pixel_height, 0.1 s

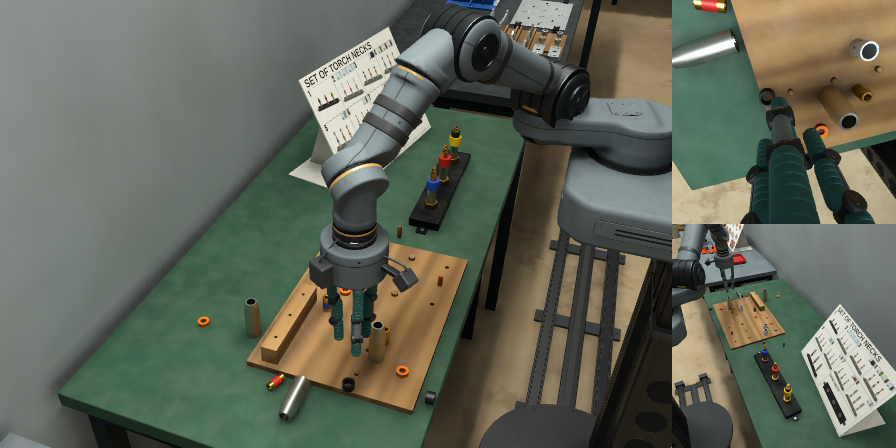R 29 774 784, 1 100 0, -13 0 99, 35. Base. Camera 892, 0 58 82, 100 0 0

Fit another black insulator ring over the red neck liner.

R349357080499500501500 B500500500
